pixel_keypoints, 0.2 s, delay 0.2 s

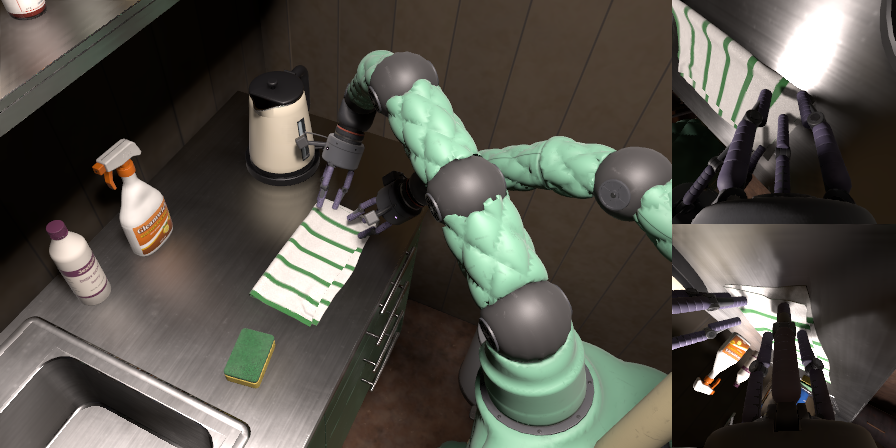R 54 -2 1198, -62 36 69, 74 56 37, 38. L -23 -53 1242, -33 89 33, -48 -45 75, 35. Camera 1857, 0 -64 -77

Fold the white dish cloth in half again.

R563469506517493508530507502 L507395502483460502494475502
